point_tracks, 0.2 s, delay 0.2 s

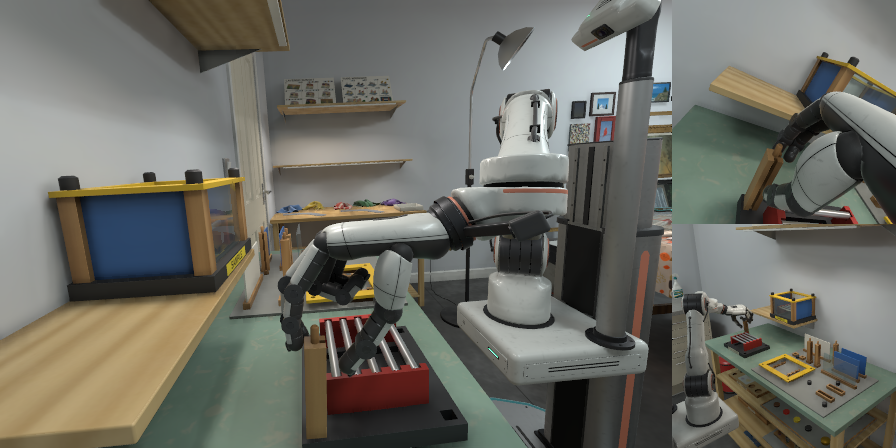R -18 137 389, -41 91 6, -90 -41 14, 44, tips 19 27 178, 33 93 178, 9 92 178, -14 57 94, -30 55 85. Base. Camera 342, -5 -98 -18
0: (361.6, 247.4, 0.382)
1: (344.1, 353.2, 0.385)
2: (295.2, 328.1, 0.394)
3: (0.019, 0.027, 0.178)
4: (0.033, 0.093, 0.178)
5: (0.009, 0.092, 0.178)
6: (-0.014, 0.057, 0.094)
7: (-0.030, 0.055, 0.085)
base: (0.000, 0.000, 0.000)

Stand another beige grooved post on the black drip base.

0: (368.5, 248.7, 0.382)
1: (341.6, 351.2, 0.385)
2: (302.7, 329.3, 0.392)
3: (0.021, 0.040, 0.176)
4: (0.033, 0.092, 0.178)
6: (-0.014, 0.058, 0.093)
7: (-0.030, 0.056, 0.085)
base: (0.000, 0.000, 0.001)
